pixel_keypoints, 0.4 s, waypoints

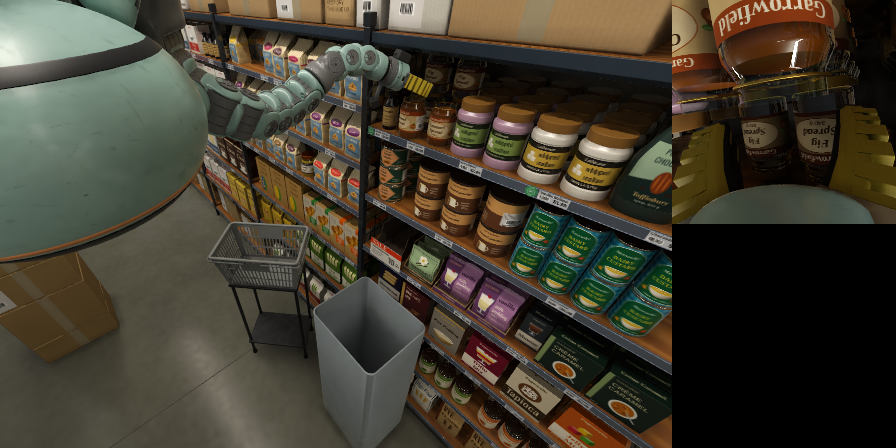R 231 -381 844, 88 14 45, -29 -59 75, 67. Camera 1901, -2 -79 -62

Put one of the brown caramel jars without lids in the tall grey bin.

R547281522587315531574303522
